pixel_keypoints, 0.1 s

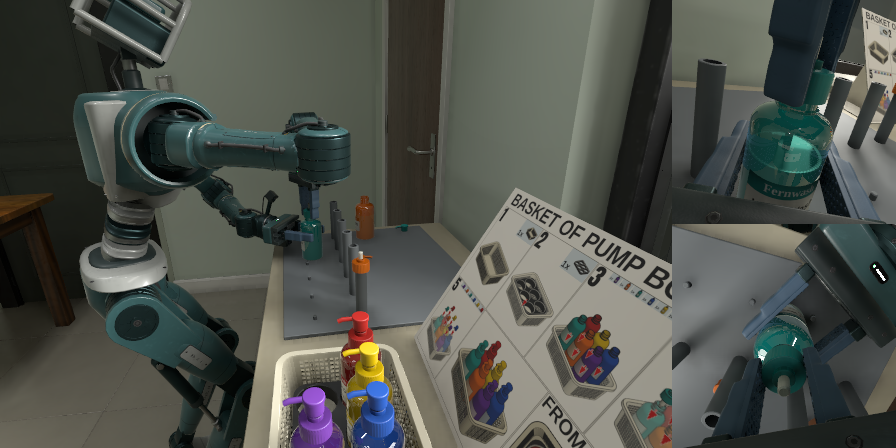R -65 -30 952, 4 94 34, -58 -25 77, 31. L -55 23 967, 91 11 -40, -41 33 -85, 52. Base. Camera 1241, -4 -94 -34

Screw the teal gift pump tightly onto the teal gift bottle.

R470413501474487501473479502 L438504499472518503483506495
